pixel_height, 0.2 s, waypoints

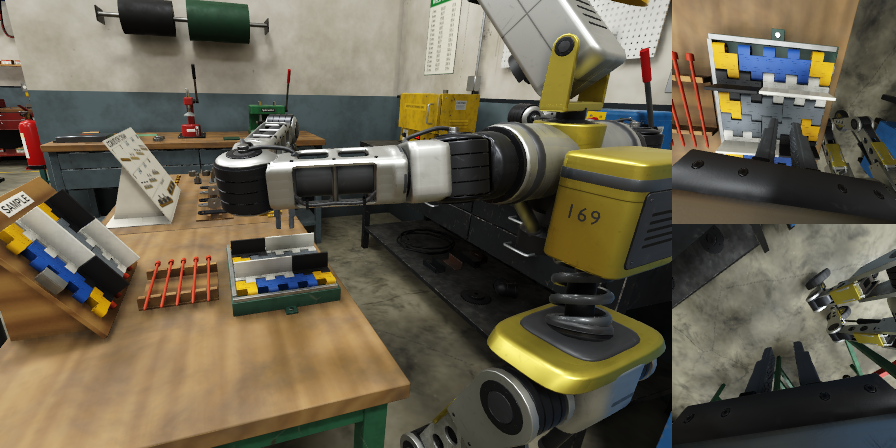R 465 259 940, 0 100 0, 2 0 -100, 28. L -112 286 798, 0 100 0, 98 0 17, 18. Base. Camera 412, 1 34 94, 100 -2 0

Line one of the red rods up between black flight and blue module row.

R509198153 L266226123500495500500 B500500500
